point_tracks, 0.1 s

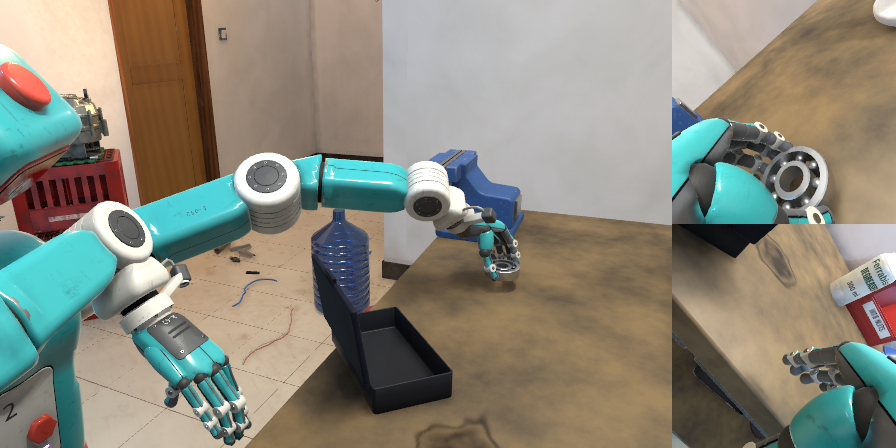R -112 160 472, 3 94 33, 89 12 -44, 63, tips 10 -8 81, 14 69 82, 3 70 83, -8 70 80, -19 69 68. L 233 59 764, 37 92 9, -72 35 -60, 41, tips 11 -6 82, 13 -56 83, 2 -57 83, -9 -53 80, -18 -52 72. Camera 347, -4 -94 -33
0: (187.5, 283.0, 0.433)
1: (167.7, 397.1, 0.490)
2: (244.1, 423.5, 0.454)
3: (0.010, -0.008, 0.081)
4: (0.014, 0.069, 0.082)
5: (0.003, 0.070, 0.083)
6: (-0.008, 0.070, 0.080)
7: (-0.019, 0.069, 0.068)
10: (472.4, 185.5, 0.753)
11: (490.6, 274.6, 0.746)
12: (514.1, 257.3, 0.782)
13: (0.011, -0.006, 0.082)
14: (0.013, -0.056, 0.083)
15: (0.002, -0.057, 0.083)
16: (-0.009, -0.053, 0.080)
17: (-0.018, -0.052, 0.072)

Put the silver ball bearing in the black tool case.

0: (187.3, 283.1, 0.433)
1: (167.7, 397.2, 0.490)
2: (244.1, 423.6, 0.454)
10: (468.5, 179.8, 0.750)
11: (489.6, 267.2, 0.747)
12: (507.7, 254.1, 0.774)
13: (0.011, -0.028, 0.078)
14: (0.013, -0.044, 0.082)
15: (0.003, -0.049, 0.082)
16: (-0.008, -0.051, 0.080)
